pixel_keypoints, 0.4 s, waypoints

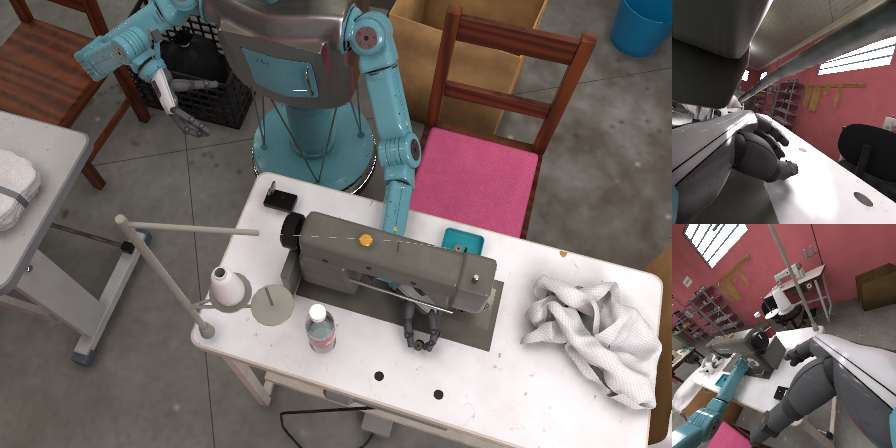R -296 -271 1443, 93 19 32, -13 97 -21, 96, tips 15 -12 123, 21 106 124, 4 106 125. L 186 274 1439, -13 99 -1, -89 -12 45, 23, tips 15 -36 125, 21 -81 126, 4 -67 126. Camera 2204, -3 -43 -90

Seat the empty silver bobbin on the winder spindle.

R321305500 L598508530578578520589582524t499497499i500500500m501503499
